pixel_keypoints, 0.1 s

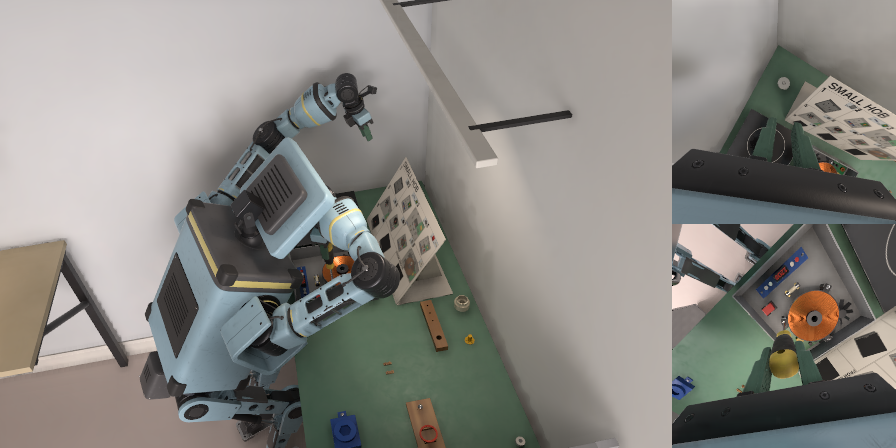R -26 83 1722, 9 72 69, 29 -68 67, 31. L 105 -305 1919, 34 59 73, 44 58 -68, 22. Base. Camera 1454, -8 -72 -68

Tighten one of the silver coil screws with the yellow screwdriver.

R488499504486546507496535499 L518327500 B500500500
